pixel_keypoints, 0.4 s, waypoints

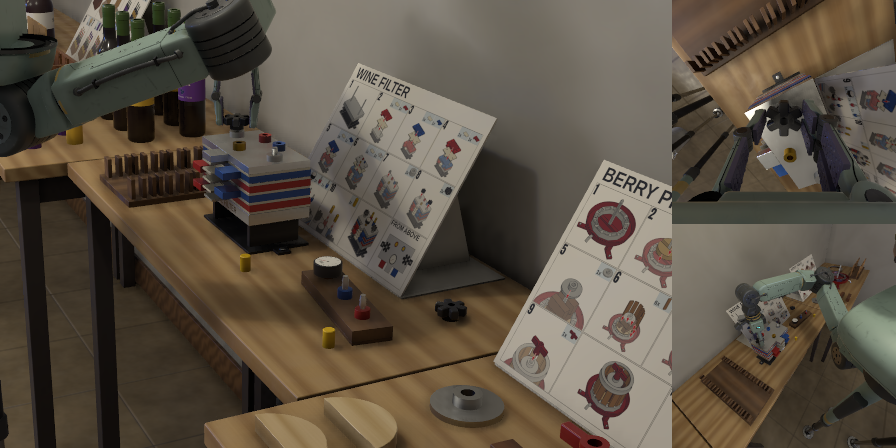R -172 -190 1861, -3 94 34, 100 2 2, 45. Base. Camera 655, 3 -94 -34

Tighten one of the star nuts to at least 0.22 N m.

R399233500391331512410341487
